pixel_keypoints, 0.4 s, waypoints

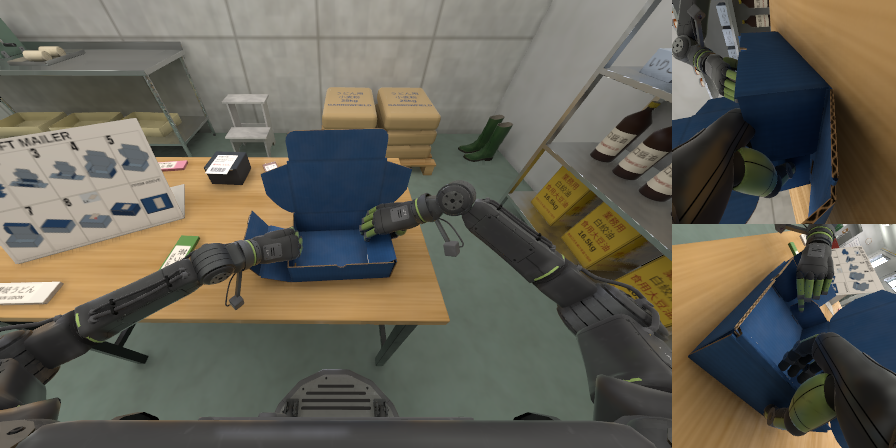R 119 35 617, -12 39 91, -99 0 -13, 45, tips 16 19 124, 21 79 125, 4 79 125, -12 76 122, -28 78 109. L -116 47 621, 10 -23 97, -99 1 11, 0, tips 15 -42 122, 17 -53 124, 6 -45 63, -10 -43 56, -22 -42 51. Base. Head 0 49. Camera 538, 0 -66 -75

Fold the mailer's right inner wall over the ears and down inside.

R561519504554521515535522521t500505499i500494500m500495500r500495500l500495500 L442552508454527506461527506t505468482i509539472m500501501r500500500l500500500 B500500500
